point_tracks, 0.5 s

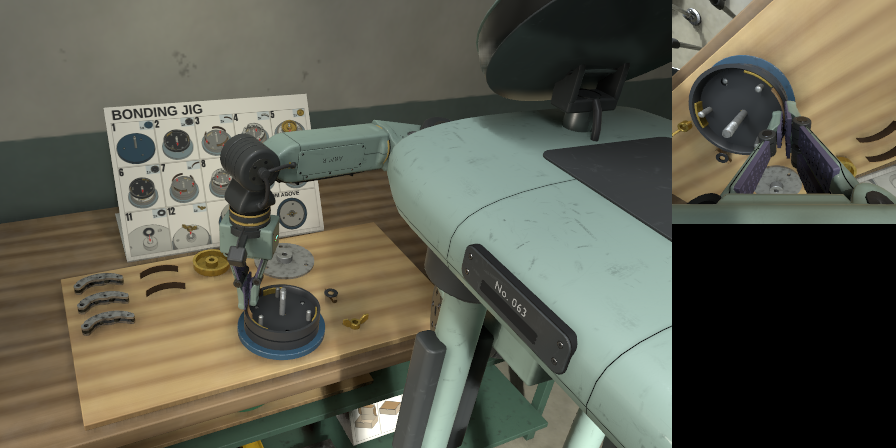R -145 118 1025, -8 85 52, -99 -14 9, 2. Base. Camera 726, 8 -85 -52
0: (248.9, 233.3, 0.962)
1: (254.9, 294.5, 1.024)
2: (242.4, 292.5, 1.026)
base: (0.000, 0.000, 0.000)

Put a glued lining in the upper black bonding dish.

0: (249.1, 233.3, 0.963)
1: (259.2, 295.0, 1.025)
2: (238.5, 291.8, 1.028)
